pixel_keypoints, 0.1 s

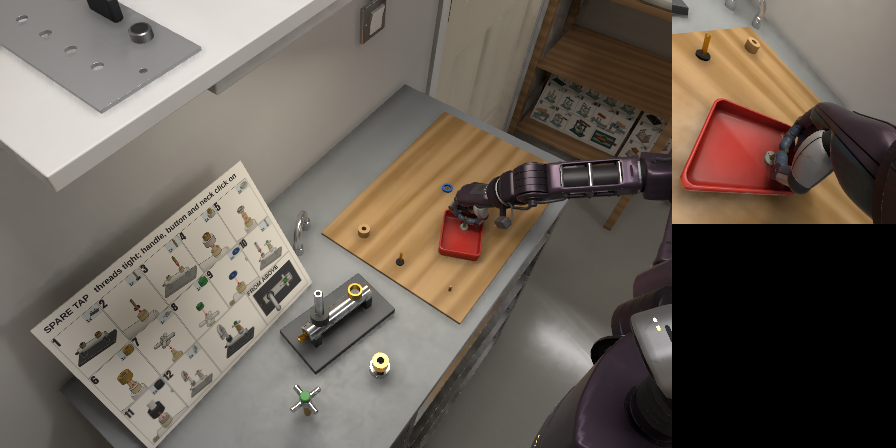R 275 -7 1173, 1 61 80, -80 -48 37, 0, tips 14 30 90, 16 45 92, 5 37 58, -8 34 52, -18 34 47. Base. Camera 965, -1 -61 -79

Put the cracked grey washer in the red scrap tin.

R637439502t500497500i500502500m500500500r500500500l500500500 B500500500
